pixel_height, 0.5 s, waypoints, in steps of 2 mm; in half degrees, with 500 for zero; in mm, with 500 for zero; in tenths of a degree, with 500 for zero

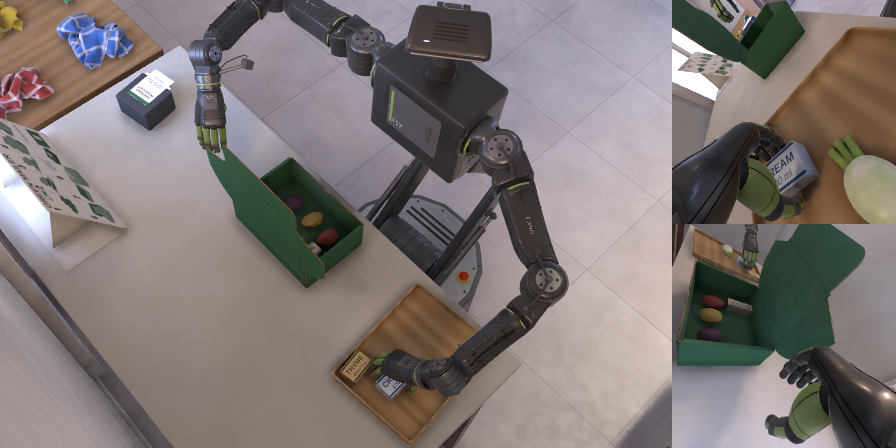R -279 1554 1155, 0 100 -8, 10 -8 -99, 51, tips 15 14 124, 21 80 125, 4 80 125, -13 81 122, -28 82 110. L 164 1698 560, -12 98 -12, 70 0 -71, 61, tips 15 -9 124, 21 -84 125, 4 -85 125, -12 -86 121, -27 -88 110. Base. Camera 2506, 1 87 50, 100 -1 0

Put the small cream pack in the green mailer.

R220137476500500500501t500500500i500500500m500499500r500500500l500500500 L395377404500500500491t500495500i500505500m500505500r500505500l500503500 B500500500
